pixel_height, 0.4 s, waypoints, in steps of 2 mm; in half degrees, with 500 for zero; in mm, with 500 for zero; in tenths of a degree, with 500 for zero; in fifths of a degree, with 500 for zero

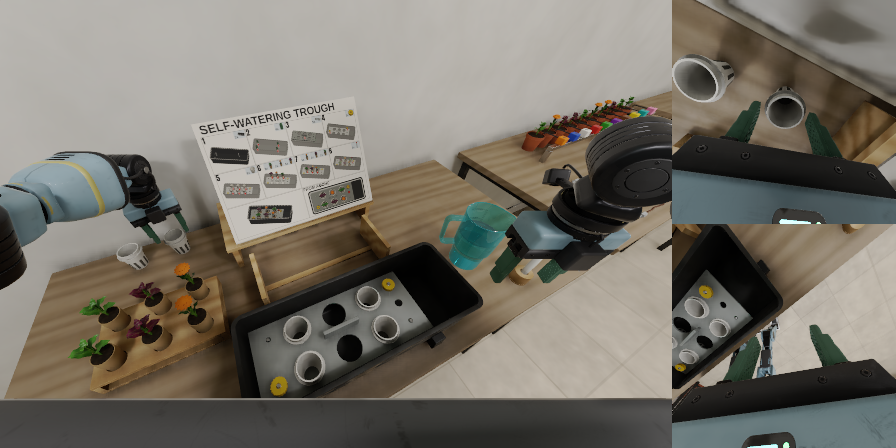R 303 340 218, 0 100 1, 100 0 0, 69. L -469 514 466, 0 100 0, 79 0 61, 64. Base. Head 0 46. Camera 1413, 0 72 70, 100 0 0

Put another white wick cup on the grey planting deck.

R522273536 L171233446500500500500 B500500500
